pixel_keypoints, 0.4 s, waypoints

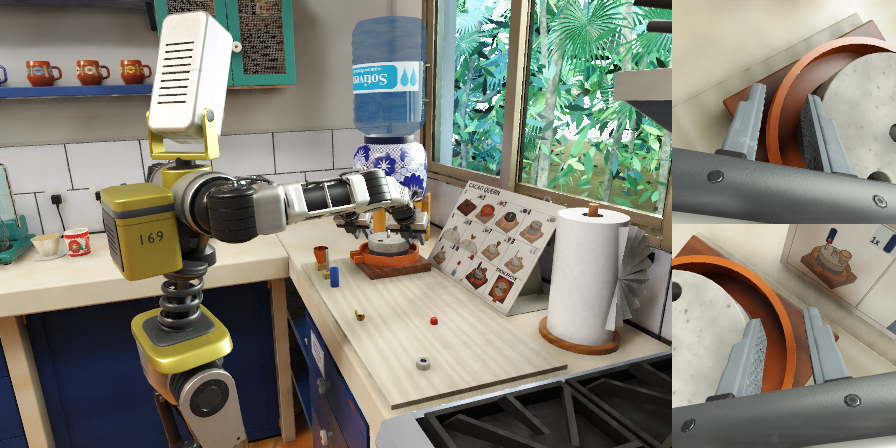R 247 51 1377, 36 58 73, 89 2 -46, 30. L 86 36 1457, 34 56 75, 90 4 -44, 29. Base. Camera 531, -4 -96 -27

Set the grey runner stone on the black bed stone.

R571488496571521499588524496 L514481503533515501516513504 B500500500
